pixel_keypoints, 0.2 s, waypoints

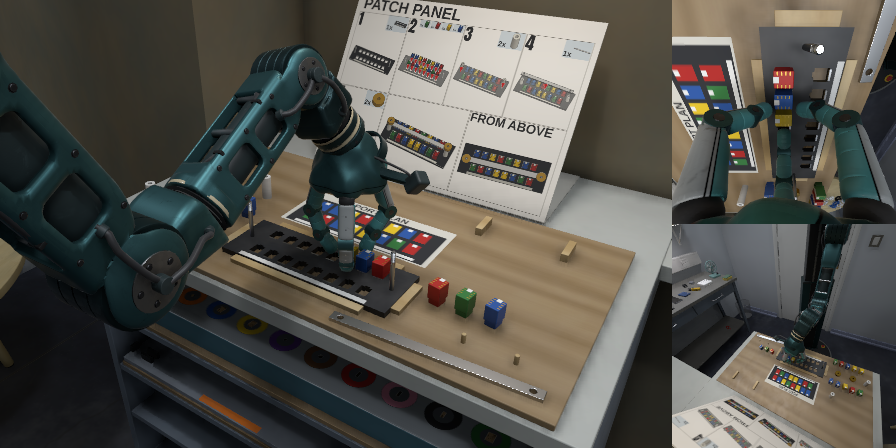R 15 31 785, 0 86 51, -90 23 -38, 33, tips 0 -25 152, 22 13 153, -21 12 152. Base. Camera 464, 0 -86 -51

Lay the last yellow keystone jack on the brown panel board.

R512406500525529497496539503t500507501i493496500m506497501 B500500500
